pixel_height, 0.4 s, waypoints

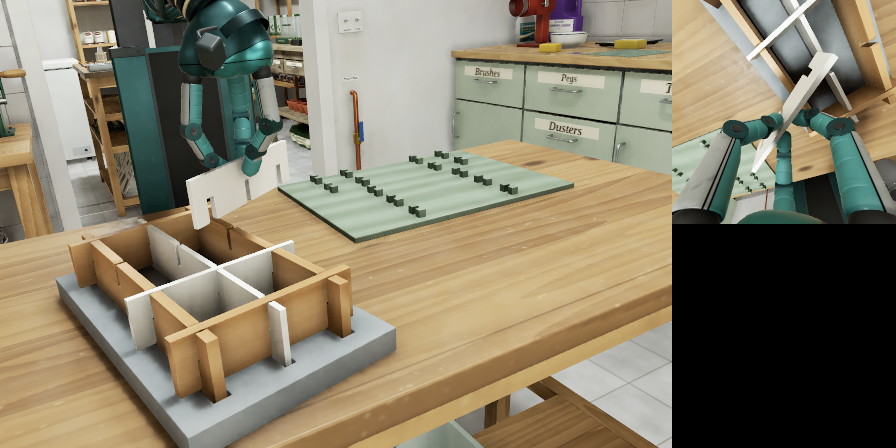R -112 144 585, 0 100 0, -89 0 46, 14, tips 0 -10 153, 16 9 153, -16 9 153. Base. Camera 289, -2 36 93, 100 6 0

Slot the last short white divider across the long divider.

R183177140500537501486t500505498i498499499m501499500 B500500500
